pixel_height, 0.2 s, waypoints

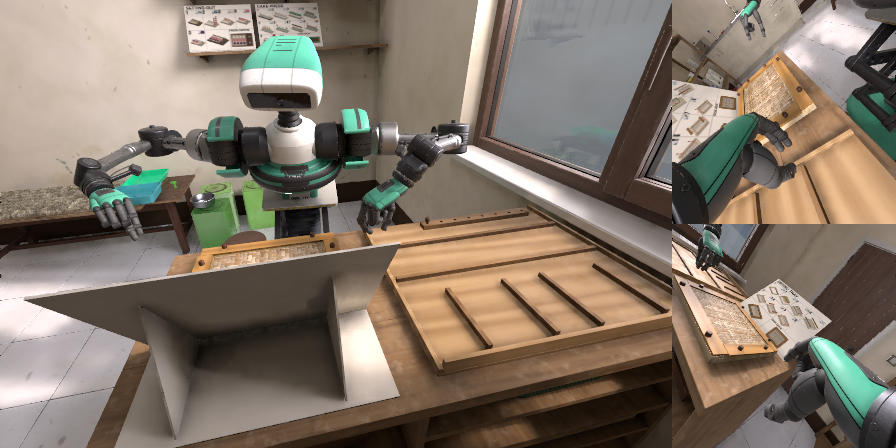R -507 363 632, 36 88 -32, 65 -48 -58, 50, tips 15 2 124, 15 91 125, 6 44 74, -9 40 66, -21 40 59. L 88 395 676, -1 100 0, 98 1 19, 24, tips 15 -27 124, 24 -67 126, 7 -66 125, -10 -40 66, -21 -39 59. Base. Camera 476, -2 49 87, 100 4 0

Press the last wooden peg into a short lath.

R135232113500500500499t500500500i500500500m500500500r500500500l500500500 L392219081501500500499t500500500i500500500r500500500l500500500 B500500500
